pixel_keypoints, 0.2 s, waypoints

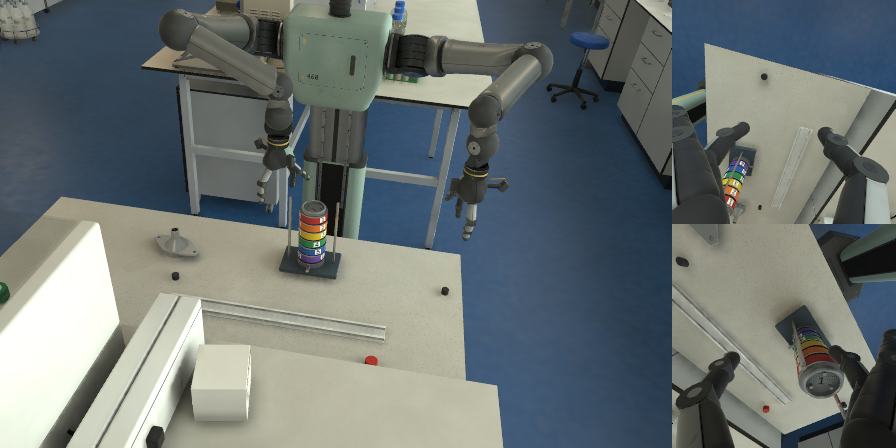R -169 -97 1664, -7 82 57, 64 -40 65, 103, tips 0 -62 145, 23 103 129, 0 59 147, -23 102 129. L 331 -2 1508, -8 81 58, 2 59 -81, 79, tips 0 49 145, 23 -102 129, 0 -48 147, -23 -102 129. Base. Camera 1162, 7 -81 -58

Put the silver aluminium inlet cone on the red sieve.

R425403510409469508440444512t500500500i500499501m500500500r500499500 L634439500628515498621480502t500500500i500500500m500500500r500501500 B500500500
